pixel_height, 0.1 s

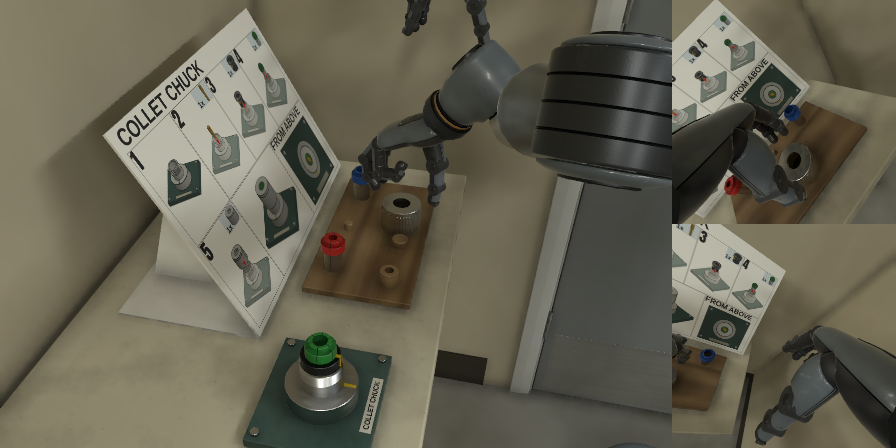R 162 338 946, 0 100 0, -83 0 56, 96, tips 17 -13 122, 29 106 124, 6 107 125, -18 107 121. L 96 506 789, 0 100 0, 83 0 -56, 72, tips 16 -2 123, 28 -91 125, 6 -91 124, -13 -41 66. Camera 588, 0 59 81, 100 1 0

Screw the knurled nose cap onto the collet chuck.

R447031250 L404187080500500500501t500500500i500500500m500500500r500500500
